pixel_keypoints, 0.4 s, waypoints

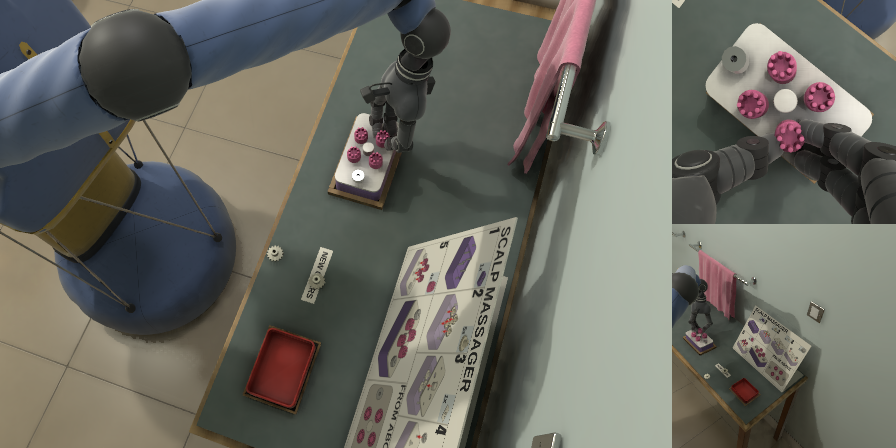R 102 -166 1167, -14 49 86, -28 -85 44, 9, tips 0 -11 174, 15 20 177, -15 21 176. Camera 1114, -5 -37 -93

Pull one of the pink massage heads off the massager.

R566306499553375501549362497t500516492i500480492m499502501
